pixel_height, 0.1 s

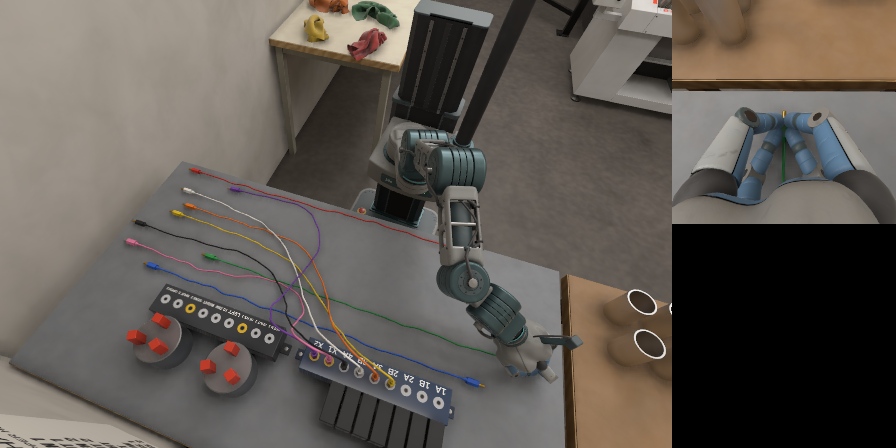R 461 771 149, 63 74 -22, -73 47 -49, 9, tips 0 -13 157, 13 0 158, 0 15 159, -15 0 159. Base. Camera 806, 2 83 56, 100 -2 0

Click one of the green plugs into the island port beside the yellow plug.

R539362052500500500491t500500500i500500500m500493496r507500496 B500500500
